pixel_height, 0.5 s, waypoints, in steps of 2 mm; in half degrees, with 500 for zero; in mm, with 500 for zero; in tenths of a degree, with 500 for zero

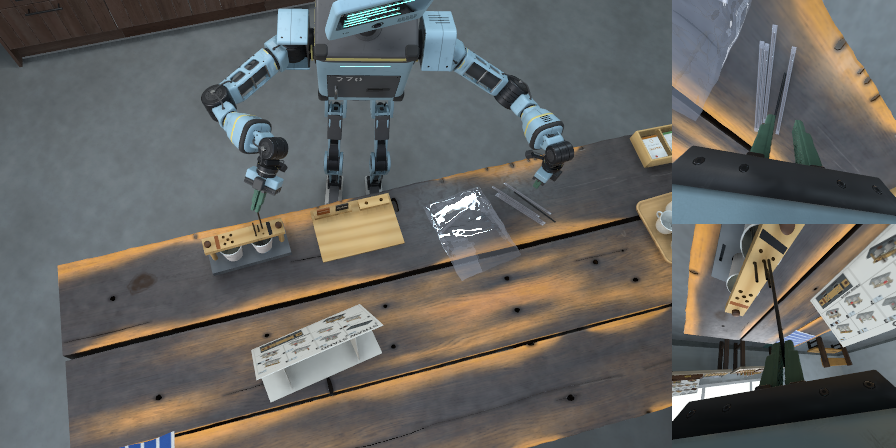R -256 1627 770, -31 71 -63, 90 1 -44, 5. L 759 1839 975, 0 100 0, 67 0 74, 26. Base. Camera 2741, 0 92 40, 100 0 0

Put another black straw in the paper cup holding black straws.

R257212547500500500496 L499180386500501500493
